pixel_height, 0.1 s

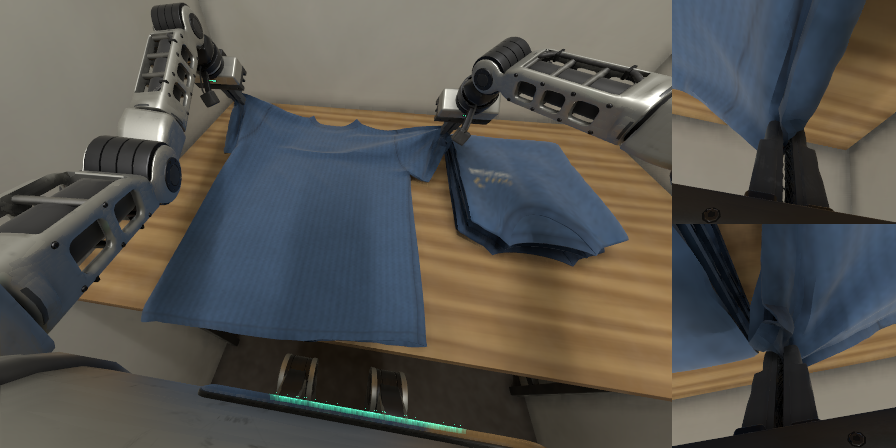R 279 304 541, 8 82 57, -99 0 14, 2. L -259 275 637, 8 82 57, -99 0 14, 4. Base. Head 8 52. Camera 399, 0 79 61, 100 0 0

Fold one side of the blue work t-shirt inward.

R446128095500500500501 L240089146506500499501 E500500
